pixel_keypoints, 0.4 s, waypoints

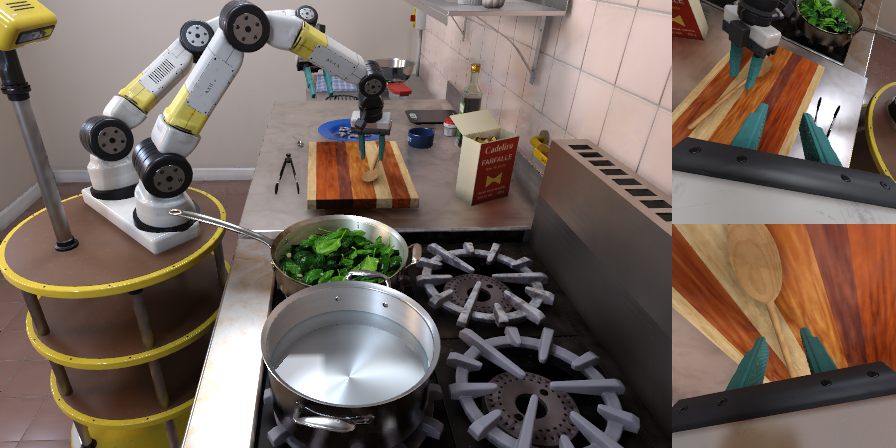R 110 -210 1455, 7 65 76, -98 -9 18, 44. L -44 -407 1482, 21 94 -26, -96 14 -25, 44. Camera 624, 0 -87 -50

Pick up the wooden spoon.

R535360510545408510527405509 L477253500475304500495302500
